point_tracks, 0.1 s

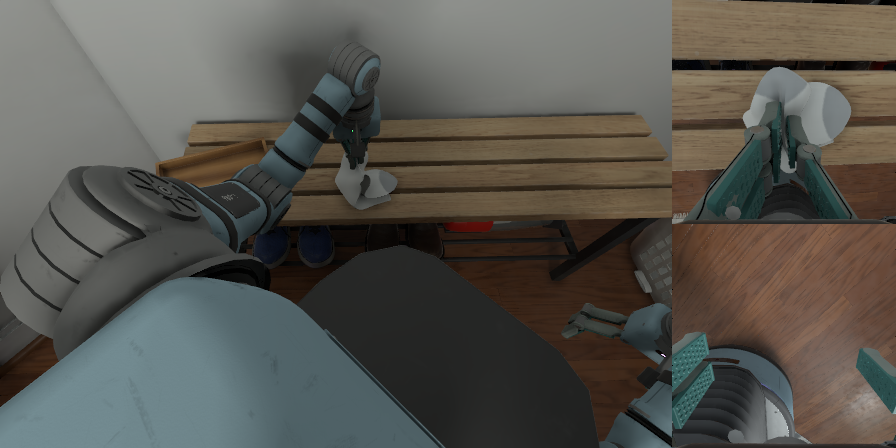R 450 217 552, 1 50 86, 72 59 -35, 120. L 43 -142 701, 7 37 93, 100 -6 -5, 4. Camera 1079, -1 -50 -86
0: (669.2, 339.4, 0.448)
1: (566.0, 324.4, 0.576)
2: (651.7, 386.7, 0.527)
10: (354.5, 117.4, 0.590)
11: (361.2, 154.9, 0.701)
12: (349.9, 155.8, 0.702)

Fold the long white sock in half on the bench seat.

0: (669.1, 339.3, 0.448)
1: (566.0, 324.3, 0.576)
2: (651.7, 386.6, 0.527)
10: (334.3, 114.5, 0.593)
11: (344.4, 155.2, 0.700)
12: (335.1, 157.0, 0.701)
